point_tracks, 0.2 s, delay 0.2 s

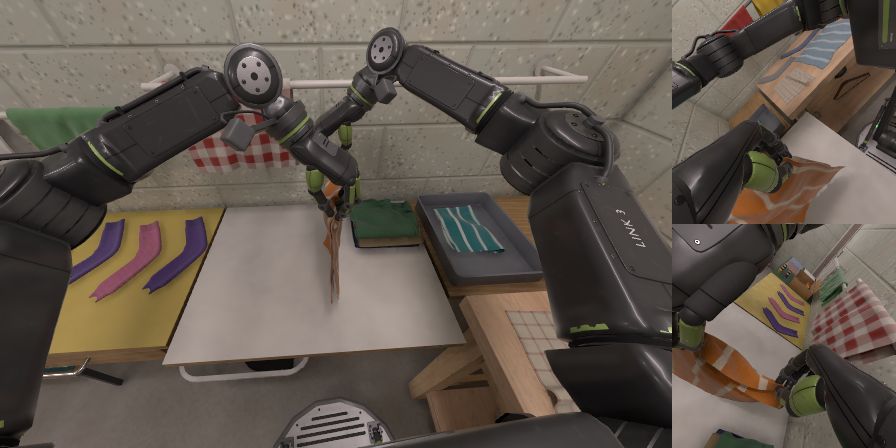R -5 -140 524, 3 70 71, -100 2 2, 0, tips 17 43 122, 21 57 125, 4 54 124, -13 52 121, -28 54 110. L -6 -22 405, -1 71 71, -99 -13 11, 0, tips 16 -43 122, 20 -58 125, 4 -58 125, -13 -53 122, -28 -56 109. Base. Head -8 45. Camera 588, 0 -70 -71
0: (330.3, 107.1, 0.439)
1: (337.0, 162.3, 0.524)
2: (328.4, 162.5, 0.524)
3: (0.017, 0.043, 0.122)
4: (0.021, 0.057, 0.125)
5: (0.004, 0.054, 0.124)
6: (-0.013, 0.052, 0.121)
7: (-0.028, 0.054, 0.110)
10: (331.8, 147.8, 0.320)
11: (326.1, 210.2, 0.406)
12: (337.1, 211.6, 0.404)
13: (0.016, -0.043, 0.122)
14: (0.020, -0.058, 0.125)
15: (0.004, -0.058, 0.125)
16: (-0.013, -0.053, 0.122)
17: (-0.028, -0.056, 0.109)
base: (0.000, 0.000, 0.000)
head: (-0.139, 0.785)

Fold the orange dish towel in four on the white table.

0: (331.3, 105.3, 0.437)
1: (338.2, 161.1, 0.521)
2: (329.5, 161.4, 0.522)
3: (0.017, 0.055, 0.117)
4: (0.020, 0.047, 0.121)
5: (0.004, 0.052, 0.123)
6: (-0.013, 0.053, 0.121)
10: (333.4, 146.0, 0.318)
11: (327.5, 209.1, 0.404)
12: (338.5, 210.4, 0.402)
13: (0.017, -0.055, 0.117)
14: (0.021, -0.049, 0.122)
15: (0.004, -0.054, 0.123)
17: (-0.027, -0.056, 0.109)
head: (-0.142, 0.786)
